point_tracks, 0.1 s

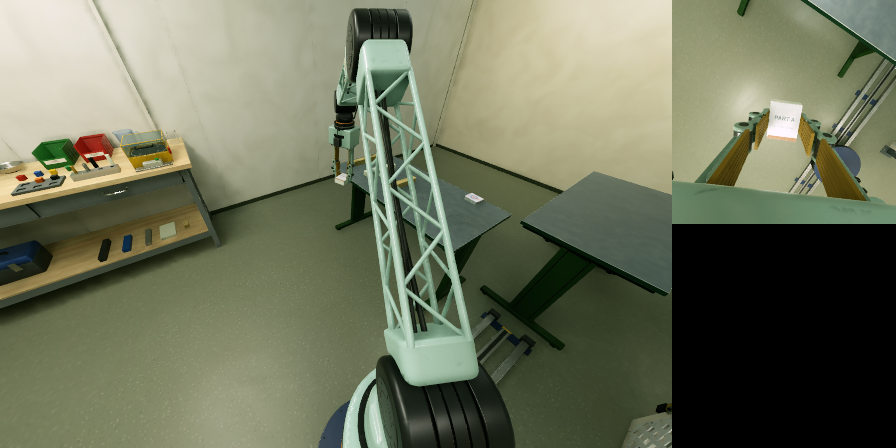R 37 -243 1136, 0 77 64, 81 38 -46, 56. Base. Camera 877, 0 -77 -64
0: (342.7, 152.2, 1.059)
1: (336.2, 173.1, 1.153)
2: (348.4, 177.3, 1.118)
base: (0.000, 0.000, 0.000)

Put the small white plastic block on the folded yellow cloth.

0: (342.8, 152.0, 1.058)
1: (337.0, 173.2, 1.150)
2: (347.7, 176.9, 1.120)
base: (0.002, 0.019, 0.022)
